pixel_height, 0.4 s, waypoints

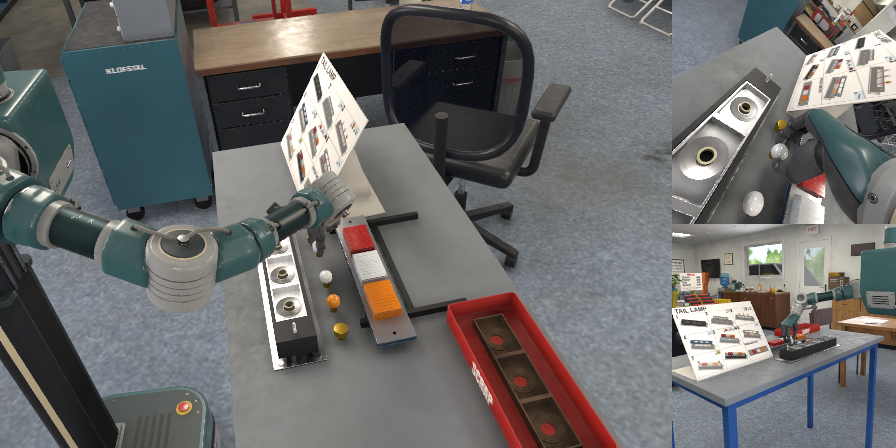R -77 768 908, 0 100 0, -21 0 98, 18, tips 15 30 124, 24 63 125, 6 62 125, -10 40 60, -21 39 54. Base. Camera 828, -3 62 79, 100 5 0

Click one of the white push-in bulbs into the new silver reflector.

R292223108500500500485t502525491i498487496m500488495r500501497l500501498 B500500500
